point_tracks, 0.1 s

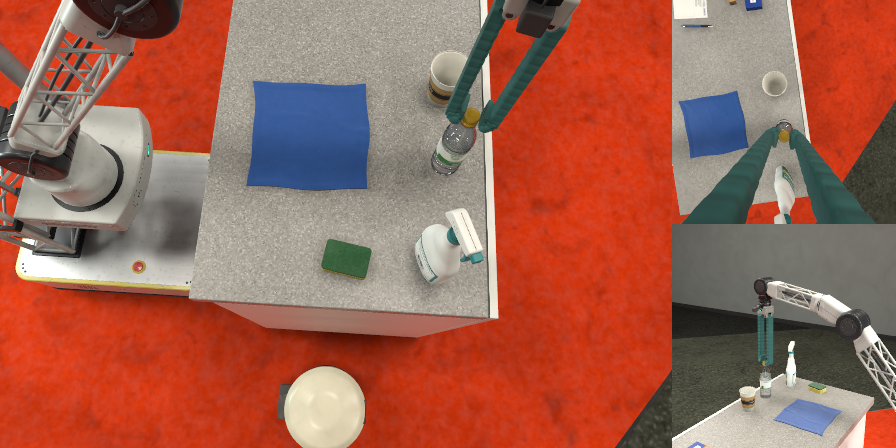R 246 -200 825, -1 28 96, 95 31 -8, 29. Camera 962, 1 -28 -96
0: (496.0, 70.8, 0.710)
1: (459.8, 106.9, 0.827)
2: (486.6, 114.8, 0.823)

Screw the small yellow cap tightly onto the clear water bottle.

0: (496.1, 70.9, 0.710)
1: (454.0, 105.3, 0.828)
2: (492.4, 116.6, 0.822)
